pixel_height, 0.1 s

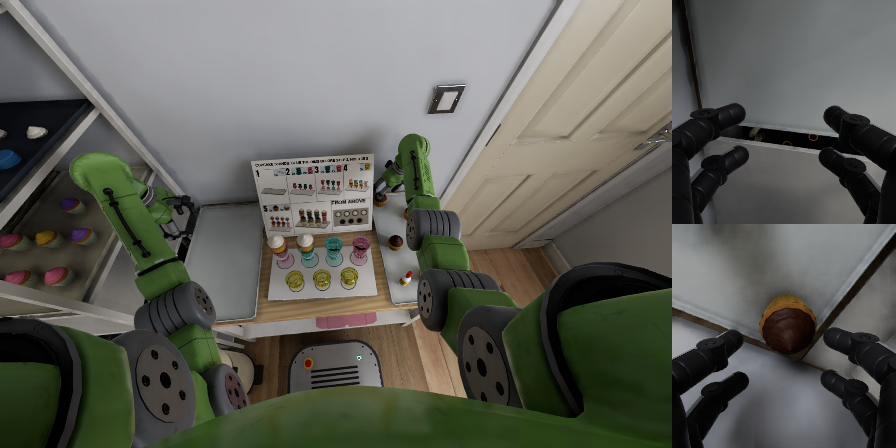R 197 692 615, -17 97 19, -81 -3 -58, 58, tips 19 -37 146, 18 37 146, -18 37 147, -18 -37 147. L -449 552 365, -2 98 21, 9 21 -97, 57, tips 18 36 147, 18 -36 147, -18 -36 147, -18 36 147. Base. Camera 781, 0 84 55, 100 0 0

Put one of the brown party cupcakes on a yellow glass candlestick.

R383189087500500500499t500500501i500500501m500500500r500500500 L183221229500500500499i500499499m500500500r500501500 B500500500
